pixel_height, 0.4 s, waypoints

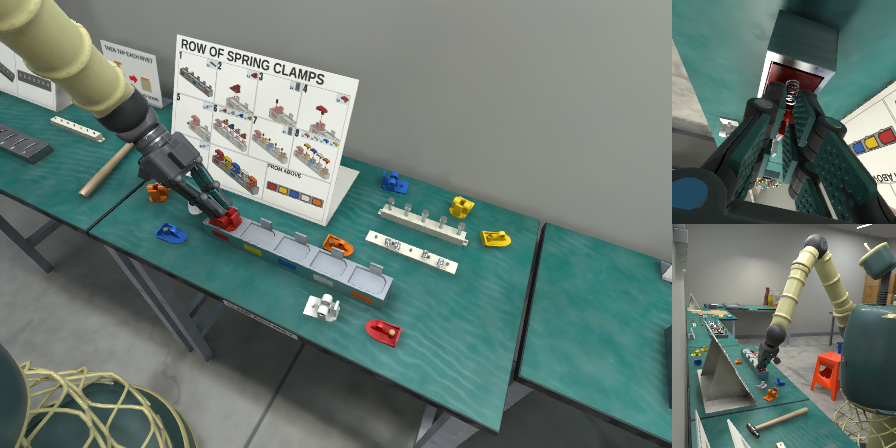R -229 554 504, 58 76 -28, 43 0 90, 10. Base. Camera 637, 1 77 64, 100 -1 0

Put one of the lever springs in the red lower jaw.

R215205082500501500515 B500500500
